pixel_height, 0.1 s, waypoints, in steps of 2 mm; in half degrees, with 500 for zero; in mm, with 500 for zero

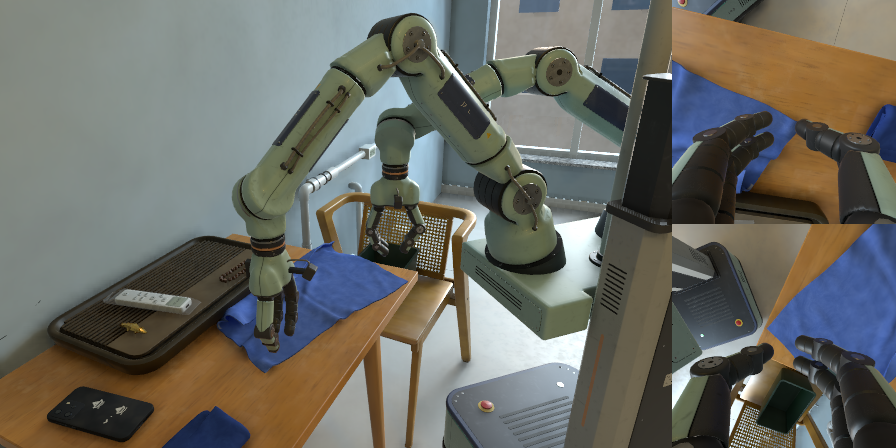R 121 536 1068, 0 100 1, -100 0 8, 26, tips 0 -25 177, 15 24 178, -15 24 178. L -131 561 764, 0 100 0, -21 0 -98, 28, tips 0 26 176, 15 -24 178, -15 -25 178. Camera 1384, -1 41 91, 100 4 0

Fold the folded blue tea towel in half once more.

R393259406500500500501t500500500i500499500m500500500 L267340401500483500501t500501500i500500500m500500499
